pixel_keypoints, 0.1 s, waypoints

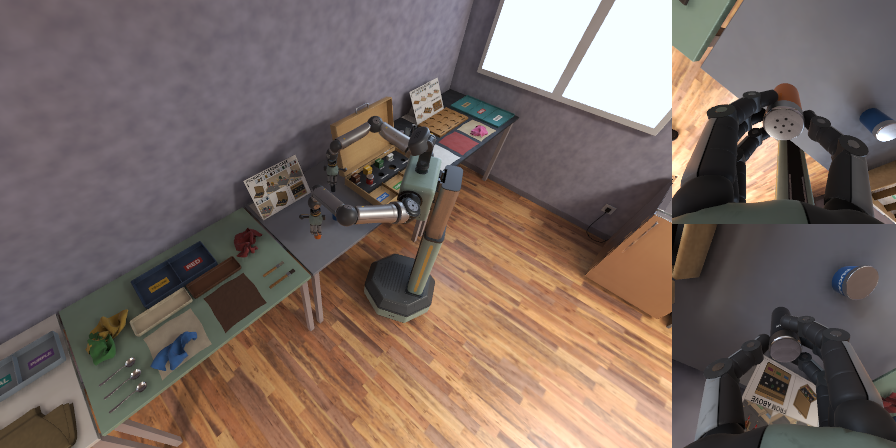R -22 -286 2114, 1 65 76, -9 76 -65, 29, tips 0 -24 145, 23 5 145, 0 23 147, -23 5 145. L -113 35 1867, 1 65 76, 9 -76 65, 39, tips 0 29 145, 23 -16 146, 0 -28 146, -23 -15 147. Base. Camera 1618, -1 -65 -76

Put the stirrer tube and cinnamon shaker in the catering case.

R505410508505428505505432511t500509498i500497499m500491498r500498499 L484471526486488522485495529t500489497i500505498m500508498r500506498 B500500500
